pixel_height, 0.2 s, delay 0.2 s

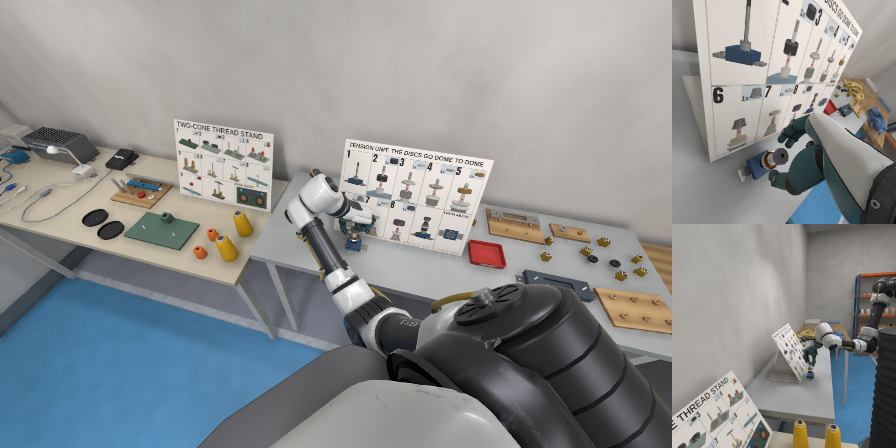R 57 597 479, 0 100 1, 94 0 35, 43, tips 15 18 124, 24 76 125, 6 76 126, -10 40 66, -21 39 60. Base. Head -32 50. Camera 688, 0 77 64, 100 0 0

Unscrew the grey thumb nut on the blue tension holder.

R354228091500500500490t500505500i500495500m500494500r500500500l500500500 B500500500
